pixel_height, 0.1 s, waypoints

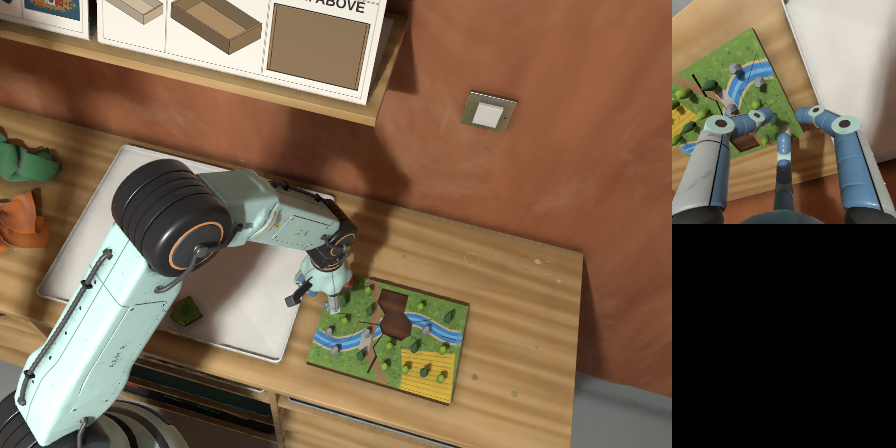R 24 1088 500, 0 100 0, -32 0 95, 31, tips 0 -23 146, 20 12 146, -20 12 146. Base. Camera 1200, 4 85 52, 100 -4 0

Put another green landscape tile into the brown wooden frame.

R310292111499505501501t500500500i500500500m500500500 B500500500
